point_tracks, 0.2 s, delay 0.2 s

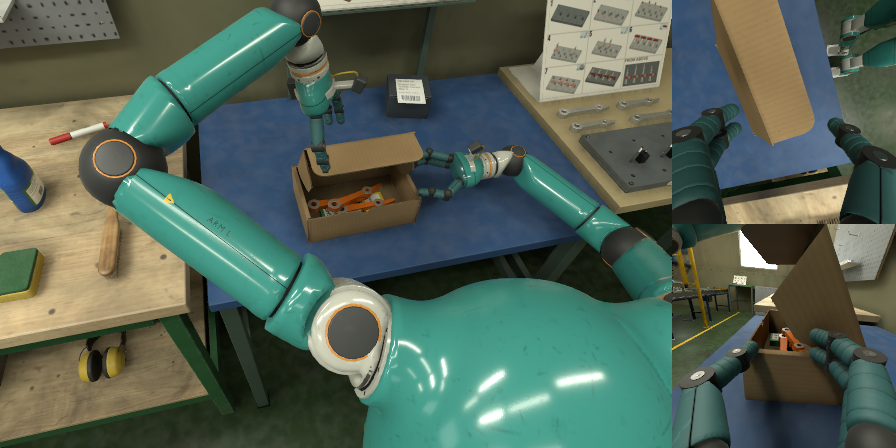R 183 -101 938, -96 19 -18, -26 -83 49, 57, tips 0 -37 145, 12 36 147, -12 37 147. L -12 -153 763, 19 55 82, -14 84 -53, 98, tips 0 58 146, 12 -57 147, -12 -57 147. Base. Camera 1608, 3 -63 -78
0: (466.4, 168.1, 0.959)
1: (423.5, 191.1, 0.920)
2: (411.4, 164.2, 0.957)
3: (0.000, -0.037, 0.145)
4: (0.012, 0.036, 0.147)
5: (-0.012, 0.037, 0.147)
10: (313.5, 84.6, 0.665)
11: (323.6, 163.6, 0.731)
12: (333.2, 115.6, 0.794)
13: (0.000, 0.058, 0.146)
14: (0.012, -0.057, 0.147)
15: (-0.012, -0.057, 0.147)
base: (0.000, 0.000, 0.000)

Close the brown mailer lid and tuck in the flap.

0: (465.4, 171.7, 0.968)
1: (421.4, 192.6, 0.934)
2: (411.7, 171.3, 0.965)
3: (0.000, -0.037, 0.146)
5: (-0.012, 0.028, 0.145)
10: (381.1, 105.0, 0.697)
11: (379.0, 174.8, 0.778)
12: (363.6, 124.5, 0.829)
